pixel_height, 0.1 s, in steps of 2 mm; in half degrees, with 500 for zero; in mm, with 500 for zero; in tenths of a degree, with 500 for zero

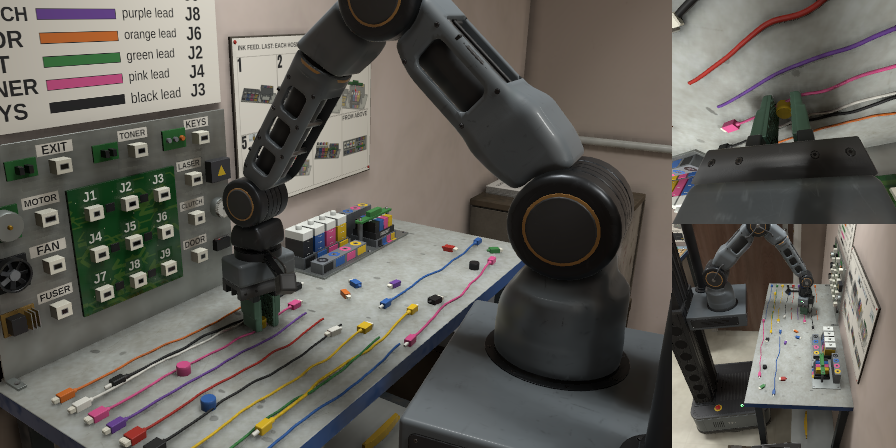R -116 435 861, 0 100 0, -78 0 -63, 18. Base. Camera 1301, 0 32 95, 100 0 0

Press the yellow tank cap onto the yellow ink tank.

R260314434500500500482 B500500500
